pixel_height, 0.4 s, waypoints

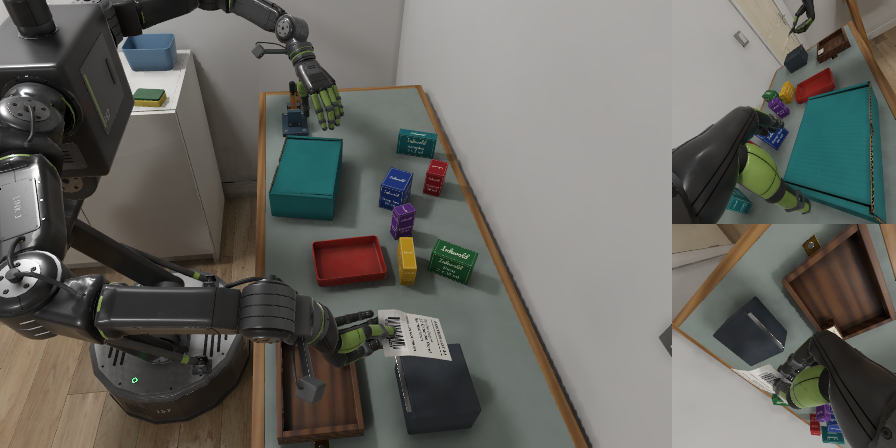R 82 618 362, 91 20 35, -21 98 -2, 0, tips 15 40 124, 20 50 125, 4 51 125, -12 47 121, -27 49 110. L -45 637 980, 12 97 -23, -47 26 84, 96, tips 15 12 123, 21 -104 125, 4 -106 126, -12 -107 122, -28 -105 102. Base. Camera 789, 1 72 69, 100 -1 0

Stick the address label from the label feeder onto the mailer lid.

R349261178501506500501t501515494i499489496m500496498r500500500l500500500 L315118152500500500500t500500500i501498499m500500500r500500500l500500500 B500500500
